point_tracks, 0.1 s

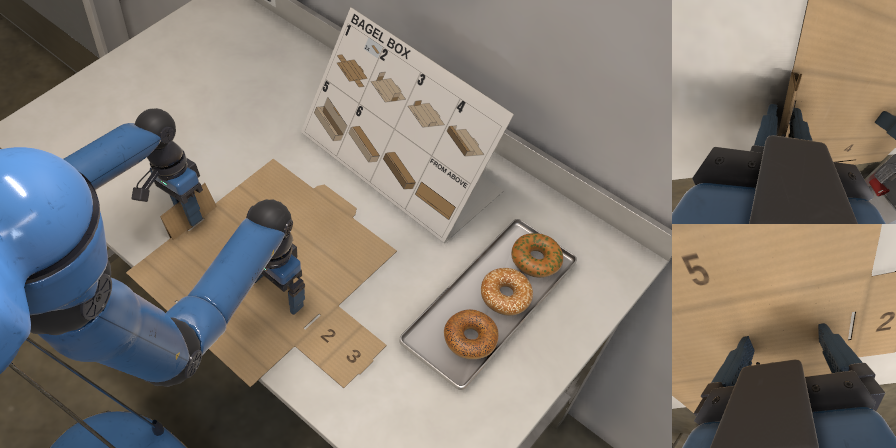R -113 127 1566, 0 59 81, 74 55 -40, 94. L -297 -19 1664, 16 70 69, 71 40 -58, 21. Base. Camera 1356, 0 -59 -81
0: (272.3, 254.2, 1.468)
1: (255.3, 272.0, 1.588)
2: (297.4, 306.6, 1.543)
10: (171.1, 169.6, 1.581)
11: (195.2, 217.6, 1.652)
12: (182.9, 209.7, 1.676)
base: (0.000, 0.000, 0.000)

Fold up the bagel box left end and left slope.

0: (272.3, 255.9, 1.473)
1: (255.4, 273.7, 1.592)
2: (297.4, 308.3, 1.547)
10: (173.3, 170.8, 1.581)
11: (195.8, 218.0, 1.656)
12: (183.6, 209.7, 1.678)
